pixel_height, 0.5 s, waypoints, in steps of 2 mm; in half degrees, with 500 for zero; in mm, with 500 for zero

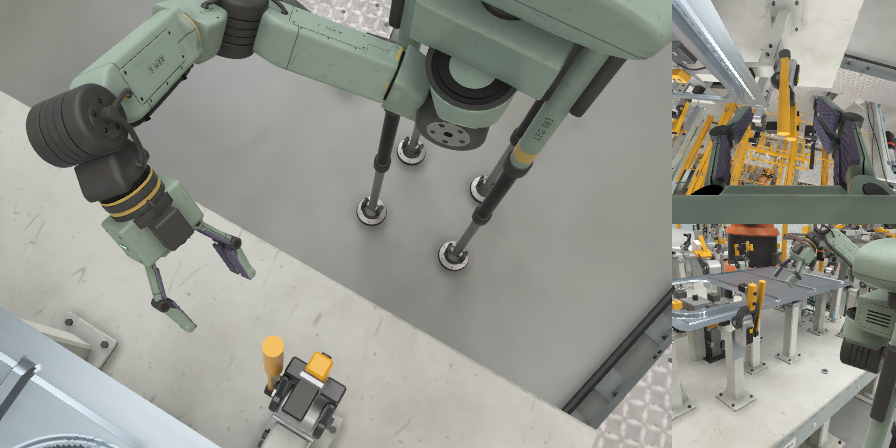R -148 709 138, 41 76 -51, 62 18 76, 80. Camera 1850, 0 95 30, 100 0 0

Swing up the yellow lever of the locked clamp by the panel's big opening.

R203284574500500500500
